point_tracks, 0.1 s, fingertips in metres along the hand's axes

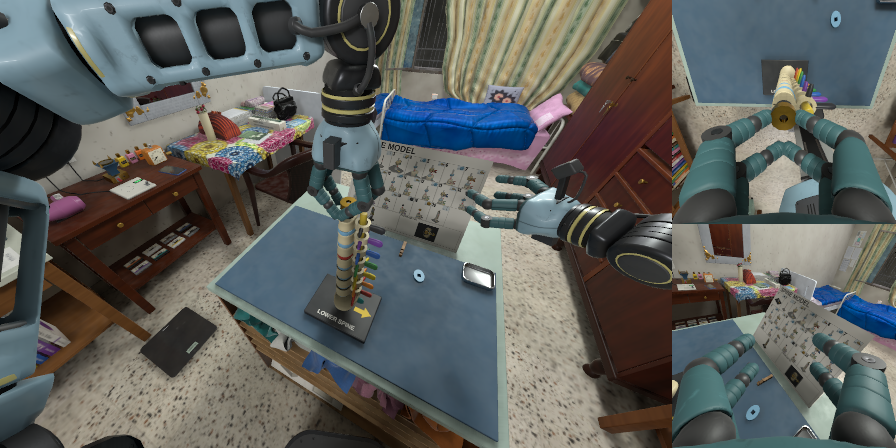R 304 -58 448, -37 -41 84, 89 -41 19, 59, tips 19 -38 131, 19 38 131, -19 38 131, -19 -38 131. L 13 -26 351, -1 73 68, 89 31 -32, 18, tips 19 17 129, 19 -18 130, -19 -5 126, -19 5 126. Base. Camera 583, 0 -73 -68
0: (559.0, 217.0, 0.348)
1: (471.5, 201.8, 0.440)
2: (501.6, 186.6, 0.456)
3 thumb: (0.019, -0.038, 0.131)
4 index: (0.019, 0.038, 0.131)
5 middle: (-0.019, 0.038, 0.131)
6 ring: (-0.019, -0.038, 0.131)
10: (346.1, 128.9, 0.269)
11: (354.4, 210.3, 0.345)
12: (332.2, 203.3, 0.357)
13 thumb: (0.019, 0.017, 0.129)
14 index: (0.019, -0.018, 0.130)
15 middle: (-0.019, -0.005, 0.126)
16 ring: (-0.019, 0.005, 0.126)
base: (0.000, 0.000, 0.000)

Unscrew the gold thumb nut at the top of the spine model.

0: (559.1, 217.0, 0.348)
1: (471.6, 201.8, 0.441)
2: (501.7, 186.6, 0.456)
10: (356.1, 128.9, 0.268)
11: (358.4, 206.2, 0.351)
12: (343.8, 208.2, 0.348)
13 thumb: (0.019, -0.014, 0.112)
14 index: (0.018, 0.027, 0.097)
15 middle: (-0.019, 0.025, 0.102)
16 ring: (-0.019, -0.025, 0.102)
